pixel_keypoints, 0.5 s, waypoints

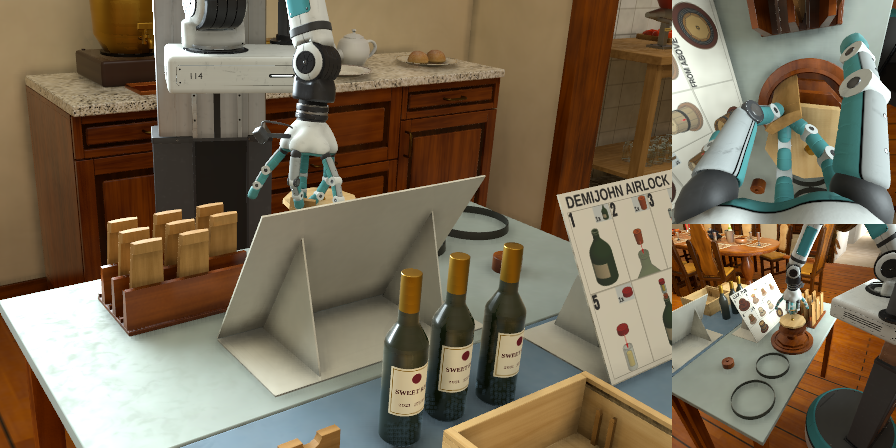R -61 -45 1425, -11 97 21, 44 -14 89, 13, tips 0 -14 148, 92 -30 144, 8 12 146, -8 12 146, -89 -29 145. Base. Camera 624, 4 -94 -35

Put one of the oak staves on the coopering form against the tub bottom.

R469348489455445487469443492t500493499i504499497m504505500r496506500l495498497
